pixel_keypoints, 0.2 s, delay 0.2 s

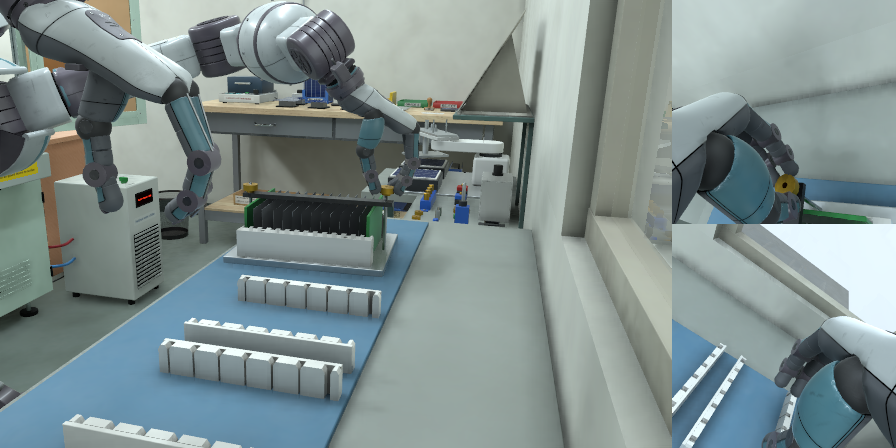R -171 -26 549, -2 96 27, 97 9 -24, 52, tips 21 22 153, 34 94 154, 9 94 154. L 87 -69 1030, -3 96 27, -95 6 -31, 17, tips 21 -38 153, 34 -75 155, 8 -75 154. Base. Camera 351, 2 -96 -27

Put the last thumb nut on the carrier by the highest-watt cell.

R304252500276452501350462499t499500500i500500500m500500500 L553334501544440503556440499t502486496i499507498m500506498 B500500500
